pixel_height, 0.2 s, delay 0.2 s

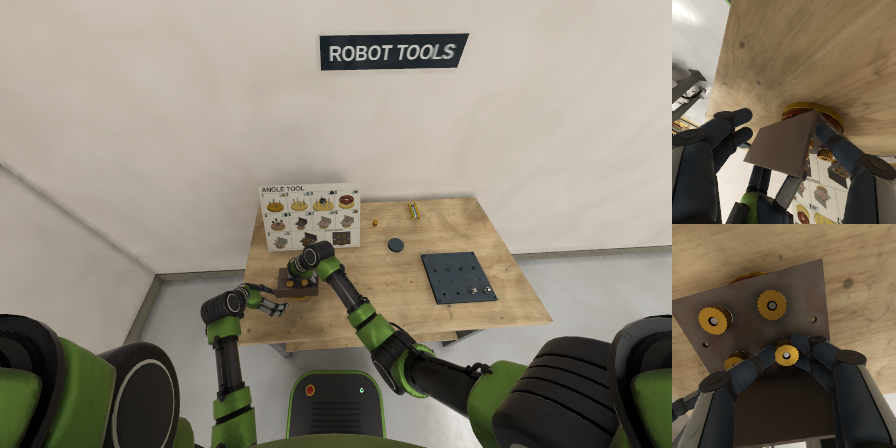R -122 818 358, 0 100 0, 100 0 -8, 14, tips 0 -15 144, 12 16 147, -12 16 146. L -208 800 285, 61 77 17, -58 29 76, 69, tips 0 44 145, 12 -42 146, -12 -42 147. Base. Head 0 52. Camera 887, 0 78 62, 100 0 0

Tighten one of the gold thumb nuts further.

R303282070501517500486t500525487i500477490m500478490 L277299086500500500499t500499500i500500500m500500500 B500500500 E500500
